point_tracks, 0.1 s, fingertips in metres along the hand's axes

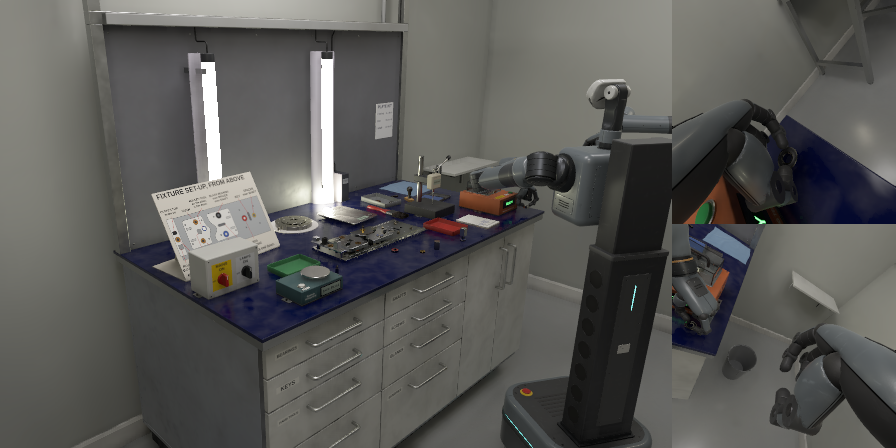R 1110 -280 2368, -2 95 32, -41 -30 86, 10, tips 17 28 108, 26 65 109, 6 44 75, -13 40 67. L 858 -80 2470, 1 95 31, -91 14 -40, 11, tips 16 -26 108, 25 -63 110, 6 -44 66, -13 -42 59. Base. Camera 733, 0 -95 -32
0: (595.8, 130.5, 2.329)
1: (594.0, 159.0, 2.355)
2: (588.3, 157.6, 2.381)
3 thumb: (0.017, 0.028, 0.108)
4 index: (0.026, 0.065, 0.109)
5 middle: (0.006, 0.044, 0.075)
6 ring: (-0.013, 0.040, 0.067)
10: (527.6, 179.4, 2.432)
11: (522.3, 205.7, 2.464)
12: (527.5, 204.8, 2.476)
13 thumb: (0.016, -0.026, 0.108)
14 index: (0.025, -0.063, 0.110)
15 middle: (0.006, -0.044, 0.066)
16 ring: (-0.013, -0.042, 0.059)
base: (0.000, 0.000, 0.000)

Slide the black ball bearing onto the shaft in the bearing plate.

0: (595.8, 130.5, 2.329)
1: (594.0, 158.9, 2.354)
2: (588.3, 157.6, 2.380)
4 index: (0.025, 0.065, 0.109)
6 ring: (-0.013, 0.040, 0.066)
10: (528.1, 174.8, 2.426)
11: (523.7, 201.1, 2.460)
12: (527.2, 200.5, 2.468)
13 thumb: (0.019, -0.037, 0.104)
14 index: (0.024, -0.052, 0.104)
15 middle: (0.006, -0.044, 0.065)
16 ring: (-0.013, -0.042, 0.058)
